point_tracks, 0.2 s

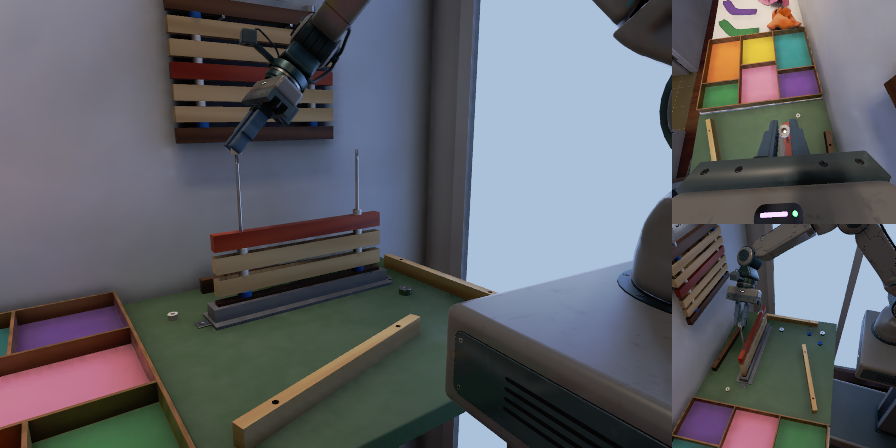R -160 -128 711, -56 81 -18, -52 -17 84, 15. Base. Camera 315, -1 -98 -21
0: (278.9, 86.7, 0.732)
1: (238.7, 143.3, 0.696)
2: (231.5, 142.8, 0.726)
base: (0.000, 0.000, 0.000)

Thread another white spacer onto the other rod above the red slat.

0: (278.9, 89.9, 0.734)
1: (238.4, 146.6, 0.699)
2: (232.0, 146.0, 0.725)
